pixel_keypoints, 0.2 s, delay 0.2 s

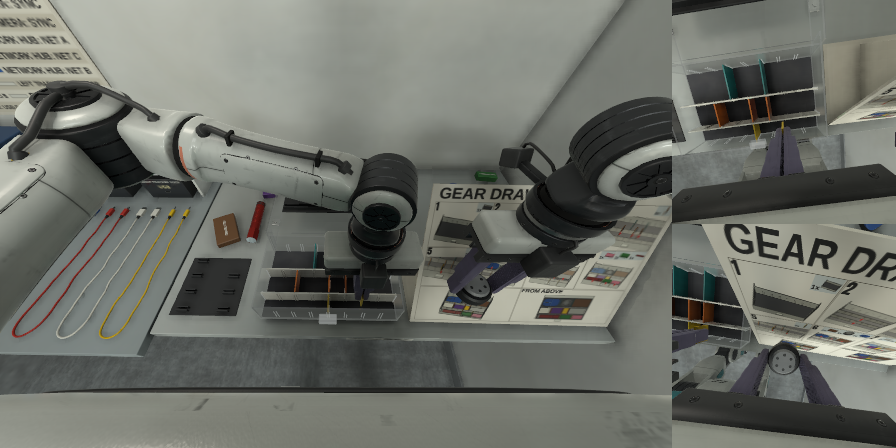R 234 102 379, 0 61 79, 100 0 0, 56. L 49 129 428, 0 62 78, 100 1 0, 2. Base. Head 0 52. Camera 518, 0 -62 -79

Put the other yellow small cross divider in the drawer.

R682531500616588500656588500 L535563539531605531524605531 B500500500 E501500
